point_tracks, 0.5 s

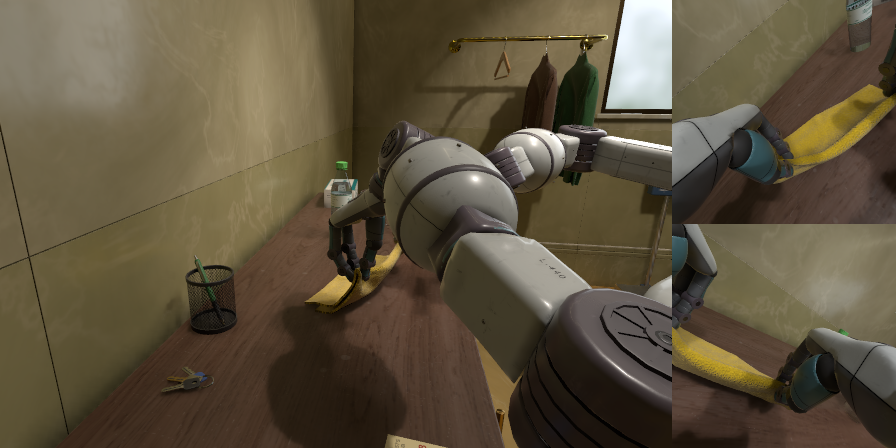R 159 31 964, -31 84 44, -79 -49 38, 0, tips 23 46 154, 31 66 155, 6 62 155. L 44 86 785, 5 96 26, 84 11 -53, 0, tips 22 -49 154, 32 -68 155, 5 -64 155. Camera 387, 0 -96 -28
0: (424.0, 191.1, 0.911)
1: (406.9, 238.3, 0.960)
2: (399.6, 234.0, 0.968)
3: (0.023, 0.046, 0.154)
4: (0.031, 0.066, 0.155)
5: (0.006, 0.062, 0.155)
10: (355.9, 207.0, 0.753)
11: (362.5, 269.3, 0.780)
12: (353.3, 267.6, 0.790)
13: (0.022, -0.049, 0.154)
14: (0.032, -0.068, 0.155)
15: (0.005, -0.064, 0.155)

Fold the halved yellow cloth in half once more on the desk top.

0: (422.8, 164.0, 0.877)
1: (414.9, 217.2, 0.920)
2: (407.9, 213.9, 0.932)
3: (0.025, 0.076, 0.142)
4: (0.029, 0.047, 0.146)
5: (0.007, 0.051, 0.149)
10: (343.3, 175.0, 0.746)
11: (346.5, 239.2, 0.774)
12: (339.1, 236.6, 0.788)
13: (0.025, -0.082, 0.140)
14: (0.029, -0.048, 0.147)
15: (0.006, -0.054, 0.150)
